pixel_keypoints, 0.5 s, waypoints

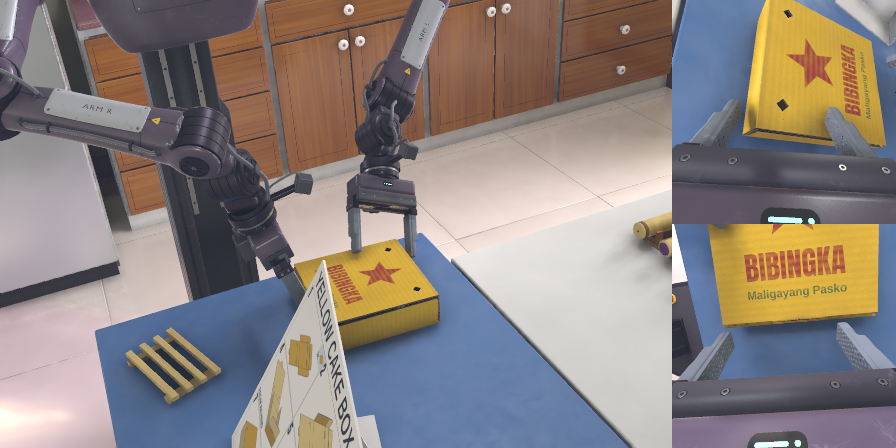R -68 84 1199, 38 73 56, 31 47 -82, 110. L 80 41 1295, 3 95 -31, -91 -11 -40, 91. Base. Camera 1534, -9 -85 -53

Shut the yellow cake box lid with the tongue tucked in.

R422495500 L543441503519538507574544505 B500500500
